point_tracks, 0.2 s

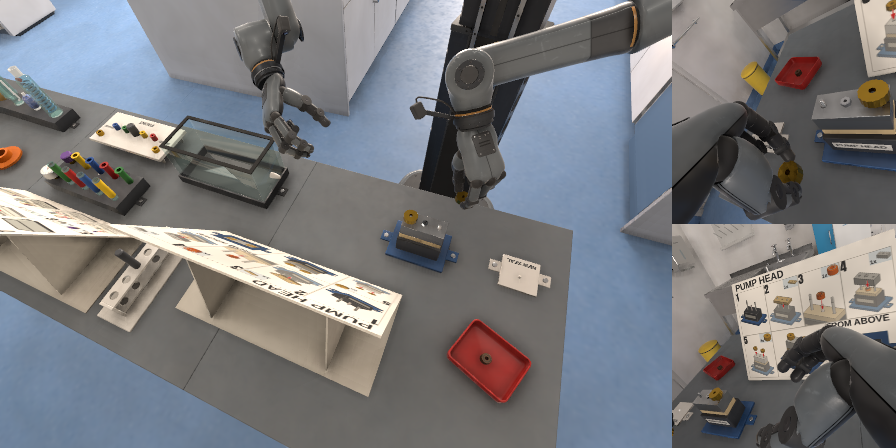R -43 -174 643, 80 55 23, -41 80 -44, 62, tips 17 7 124, 27 86 124, 6 86 124, -13 40 66. L 252 -58 652, 9 52 85, -31 -79 52, 11, tips 16 -28 123, 25 -65 125, 6 -45 64, -14 -43 56. Base. Camera 1420, -8 -53 -85
0: (260.2, 94.3, 0.616)
1: (322.2, 119.7, 0.661)
2: (303.5, 148.3, 0.625)
3: (0.017, 0.007, 0.124)
4: (0.027, 0.086, 0.124)
5: (0.006, 0.086, 0.124)
6: (-0.013, 0.040, 0.066)
10: (480.2, 150.5, 0.551)
11: (459.2, 188.0, 0.660)
12: (467.1, 199.6, 0.644)
13: (0.016, -0.028, 0.123)
14: (0.025, -0.065, 0.125)
15: (0.006, -0.045, 0.064)
16: (-0.014, -0.043, 0.056)
base: (0.000, 0.000, 0.000)

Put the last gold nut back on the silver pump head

0: (260.1, 94.3, 0.616)
1: (322.1, 119.7, 0.662)
2: (303.3, 148.3, 0.626)
3: (0.017, 0.008, 0.124)
6: (-0.013, 0.040, 0.067)
10: (478.8, 144.1, 0.514)
11: (457.3, 187.2, 0.621)
12: (464.4, 194.6, 0.611)
13: (0.019, -0.041, 0.120)
14: (0.024, -0.052, 0.120)
16: (-0.013, -0.042, 0.056)
